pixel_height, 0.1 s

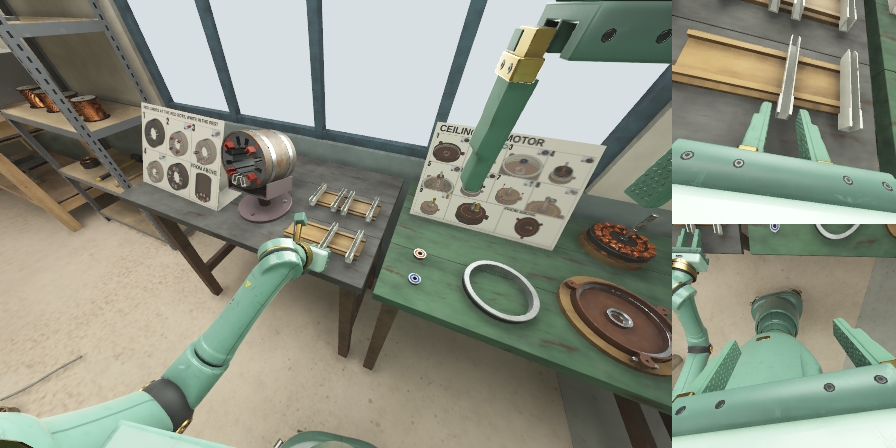R 167 93 141, 0 100 0, 99 0 -16, 110. L -46 495 397, 30 67 68, 91 0 -41, 30. Base. Camera 530, 0 70 71, 100 0 0

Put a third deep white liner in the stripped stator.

R560178437 L319251022500500500500 B500500500
